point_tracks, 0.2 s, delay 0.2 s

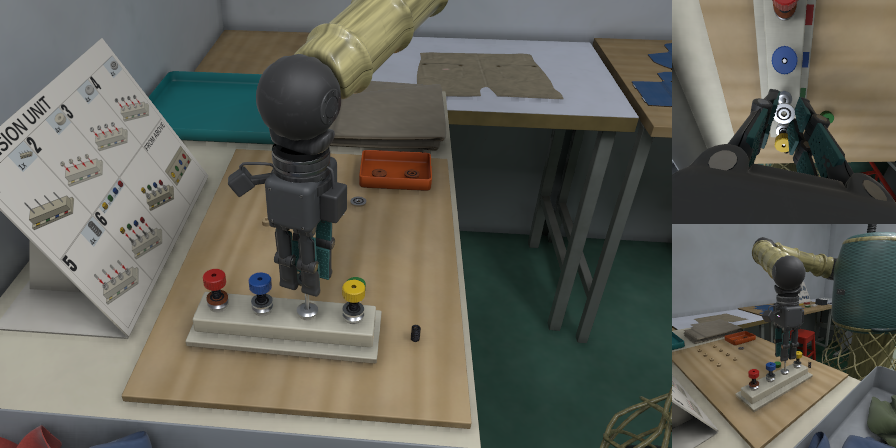R -37 57 787, 0 81 58, 40 -54 74, 23. Base. Camera 1426, 0 -81 -58
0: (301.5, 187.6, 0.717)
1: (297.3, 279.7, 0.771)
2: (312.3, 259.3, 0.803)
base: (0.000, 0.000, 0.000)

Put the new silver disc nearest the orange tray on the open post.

0: (301.6, 190.9, 0.721)
1: (298.2, 281.4, 0.776)
2: (311.7, 262.9, 0.805)
